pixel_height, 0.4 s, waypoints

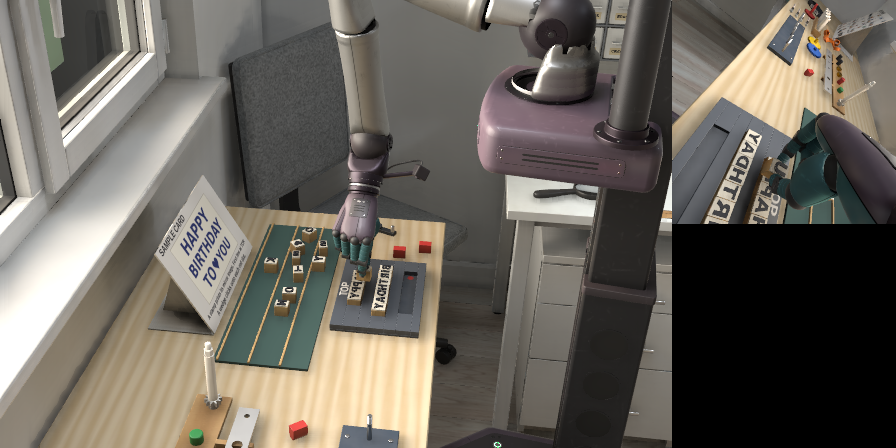R 52 909 1366, 0 100 0, -25 0 -97, 6, tips 15 32 124, 16 60 125, 7 45 63, -10 42 56, -22 42 51. Base. Camera 986, 0 51 86, 100 0 0

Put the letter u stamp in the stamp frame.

R403285065499489499494t501512496i502488496m500500500r500500500l500500500 B500500500
